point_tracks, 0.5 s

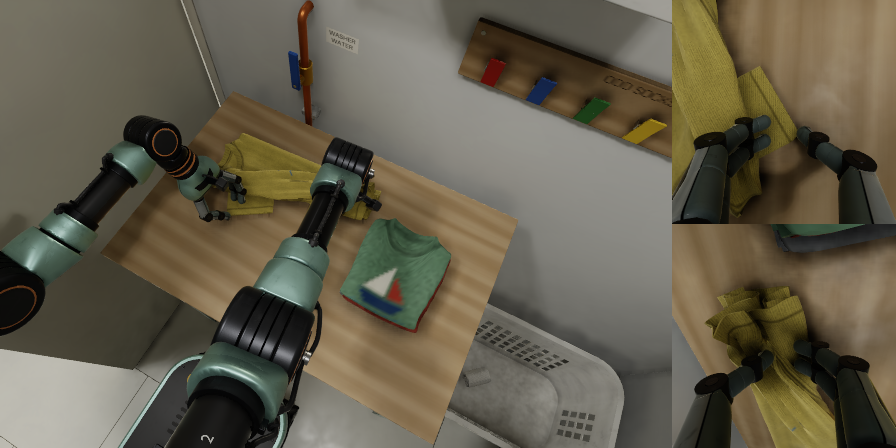R 10 -55 878, -3 18 98, -53 83 -17, 21, tips 0 -20 145, 12 18 147, -12 19 147. L -230 -40 874, 35 45 82, -48 84 -26, 28, tips 0 23 145, 12 -22 147, -12 -22 146. Base. Camera 1608, 2 -40 -91
0: (342.5, 182.6, 0.760)
1: (344.7, 190.0, 0.881)
2: (334.7, 205.5, 0.874)
3: (0.000, -0.020, 0.145)
4: (0.012, 0.018, 0.147)
5: (-0.012, 0.019, 0.147)
10: (194.6, 174.5, 0.775)
11: (223.5, 214.0, 0.868)
12: (235.5, 195.8, 0.880)
13: (0.000, 0.023, 0.145)
14: (0.012, -0.022, 0.147)
15: (-0.012, -0.022, 0.146)
base: (0.000, 0.000, 0.000)

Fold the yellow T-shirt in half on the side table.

0: (342.5, 182.4, 0.762)
1: (342.4, 193.3, 0.882)
2: (336.9, 201.8, 0.878)
3: (0.000, -0.010, 0.144)
4: (0.012, 0.010, 0.145)
5: (-0.012, 0.011, 0.145)
10: (195.0, 175.1, 0.778)
11: (227.3, 208.9, 0.875)
12: (232.2, 201.3, 0.880)
13: (0.000, 0.008, 0.141)
14: (0.012, -0.009, 0.143)
15: (-0.012, -0.009, 0.143)
